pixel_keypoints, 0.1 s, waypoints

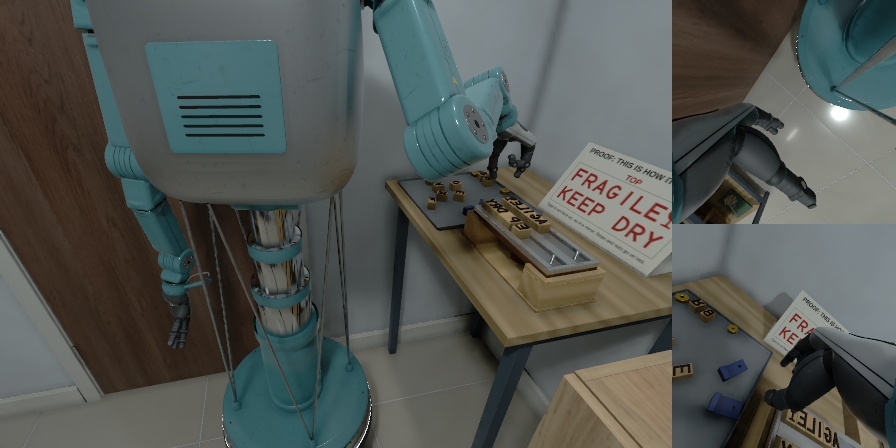R 394 -118 810, 1 82 57, 99 -9 11, 27, tips 14 18 124, 15 76 126, 6 43 74. L -415 309 906, -2 92 -40, 23 -38 -90, 96, tips 15 12 123, 21 -106 124, 4 -106 125. Base. Camera 1268, -3 -85 -52

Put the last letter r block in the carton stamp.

R673346604653416597667415595t500500500i500499499m500500499 L349607500336673501344678501t500500500 B500500500
